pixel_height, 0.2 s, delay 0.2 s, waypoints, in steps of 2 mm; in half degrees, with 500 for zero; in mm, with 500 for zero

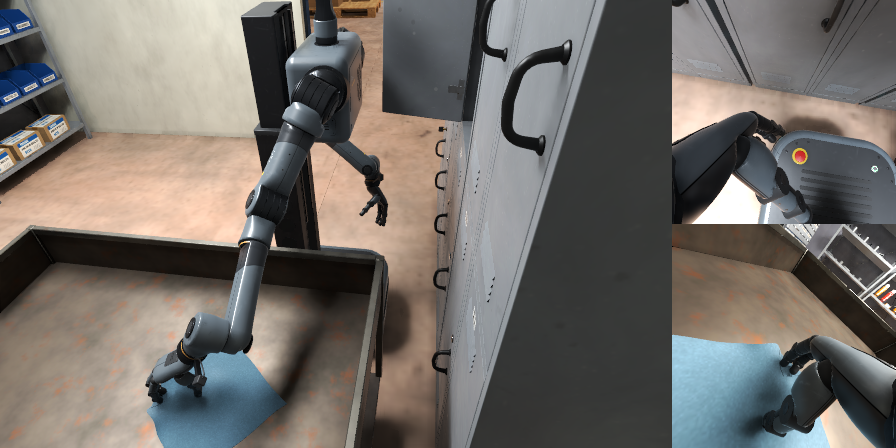R -418 889 524, -2 100 -1, -100 -2 -4, 68, tips 17 4 123, 28 90 124, 6 88 123, -13 41 67. L 91 1059 1384, -44 69 -58, -71 -66 -25, 96, tips 17 13 122, 29 -106 123, 6 -107 125, -18 -107 121. Camera 1501, -4 62 79, 100 6 0

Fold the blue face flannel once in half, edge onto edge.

R176394303501500502520t500490499i501510499m500510500r500500500 L371217221500500500500
